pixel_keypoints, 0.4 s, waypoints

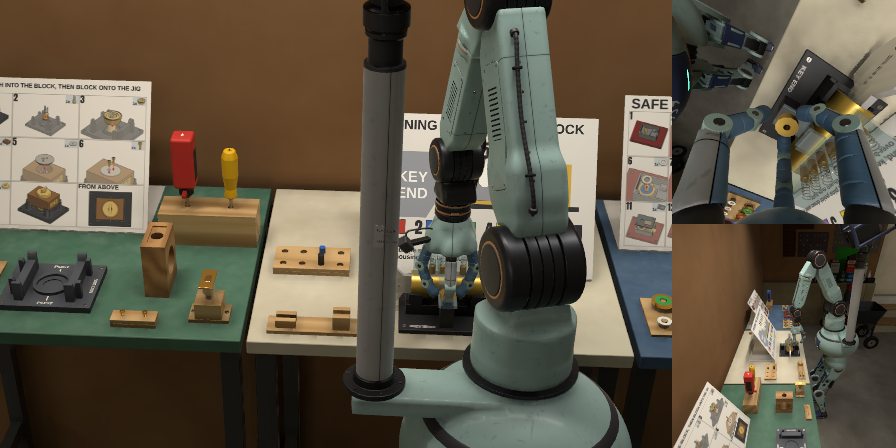R 191 119 1870, -1 90 44, 5 -44 89, 34, tips 0 -25 147, 21 13 147, -21 13 147. Base. Camera 1163, 1 -85 -53

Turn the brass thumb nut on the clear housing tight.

R607511496603613499603593494t500500500i500500500m500500499 B500500500
